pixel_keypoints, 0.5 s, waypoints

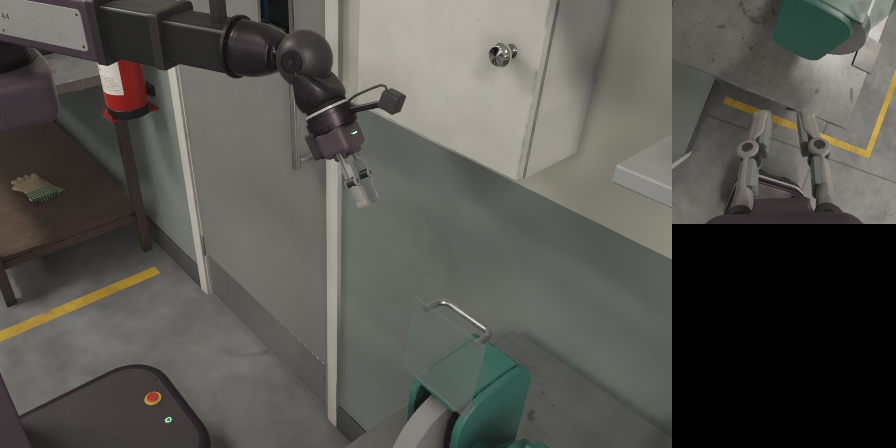R 41 -37 838, 42 90 13, -44 32 -84, 20. Camera 861, 0 -82 -57

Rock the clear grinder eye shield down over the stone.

R557396340618534292593550298
